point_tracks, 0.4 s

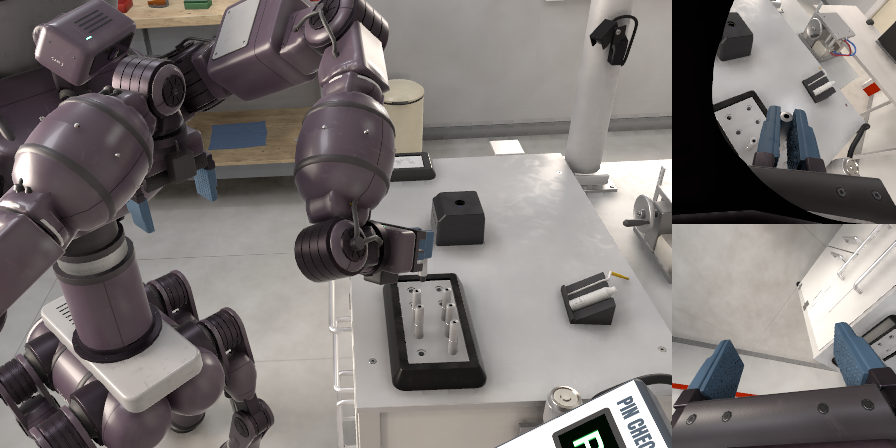R -223 -27 910, 5 83 56, 70 -43 57, 94. L 115 26 908, 70 -3 72, 71 16 -69, 11. Camera 724, -5 -82 -56
0: (157.2, 124.7, 0.843)
1: (138.7, 220.7, 0.878)
2: (207.7, 186.9, 0.943)
10: (360.1, 246.8, 0.822)
11: (427.1, 244.0, 0.897)
12: (409.0, 240.0, 0.919)

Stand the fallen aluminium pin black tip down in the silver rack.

0: (157.0, 124.4, 0.843)
1: (138.8, 220.5, 0.878)
2: (207.7, 186.6, 0.943)
10: (341.6, 313.9, 0.828)
11: (421.1, 294.7, 0.880)
12: (412.0, 286.9, 0.894)
